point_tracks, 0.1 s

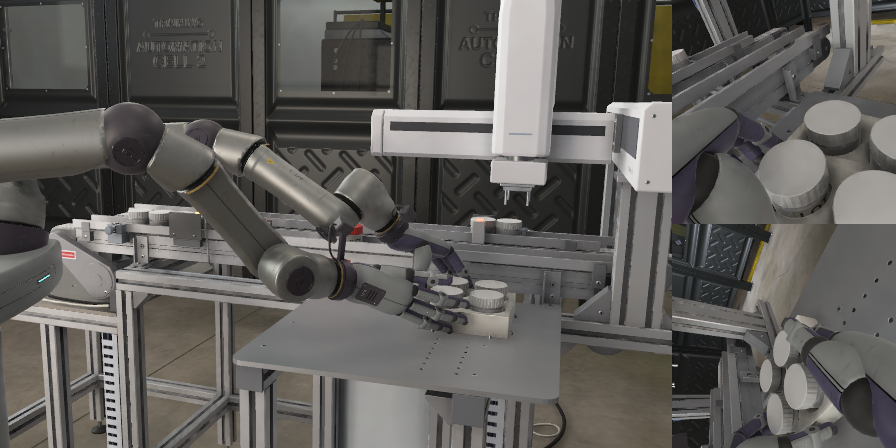R 131 72 1142, 46 -27 84, 77 60 -23, 33, tips 61 115 82, 33 159 106, 5 171 110, -22 161 105. L 198 137 1231, 24 97 -8, -79 14 -59, 101, tips 16 10 136, 29 -117 136, 5 -98 138, -16 -97 134. Camera 378, 1 -98 -18
0: (383.7, 290.5, 1.041)
1: (399.7, 255.6, 1.148)
2: (424.8, 274.9, 1.136)
3: (0.061, 0.115, 0.082)
4: (0.033, 0.159, 0.106)
5: (0.005, 0.171, 0.110)
6: (-0.022, 0.161, 0.105)
10: (426.9, 234.6, 1.241)
11: (419.5, 305.4, 1.195)
12: (465.5, 291.5, 1.267)
13: (0.016, 0.010, 0.136)
14: (0.029, -0.117, 0.136)
15: (0.005, -0.098, 0.138)
16: (-0.016, -0.097, 0.134)

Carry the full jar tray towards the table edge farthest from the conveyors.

0: (383.8, 292.8, 1.045)
1: (399.0, 256.8, 1.152)
2: (423.4, 275.6, 1.141)
3: (0.060, 0.115, 0.082)
4: (0.033, 0.159, 0.105)
5: (0.005, 0.169, 0.111)
6: (-0.022, 0.160, 0.106)
10: (426.9, 234.5, 1.241)
11: (422.8, 304.3, 1.200)
12: (462.7, 292.3, 1.262)
13: (0.017, 0.010, 0.137)
14: (0.029, -0.115, 0.137)
15: (0.005, -0.099, 0.138)
16: (-0.017, -0.103, 0.134)
